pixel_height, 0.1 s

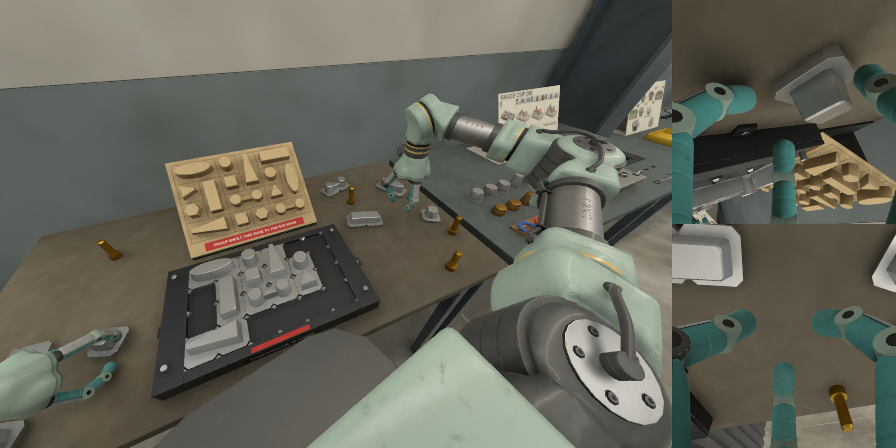R 204 412 537, 0 100 -1, 93 -1 -37, 45, tips 0 -30 146, 27 15 146, -26 15 147. L -460 488 147, 8 77 64, -99 0 12, 65, tips 0 60 147, 26 -16 147, -27 -16 146. Base. Camera 492, 0 69 73, 100 0 0

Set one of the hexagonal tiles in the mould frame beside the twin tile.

R403200081500500500500t500500500i500500500m500500500 L086354027498501501492t500485500i501499500m499499500 B500500500
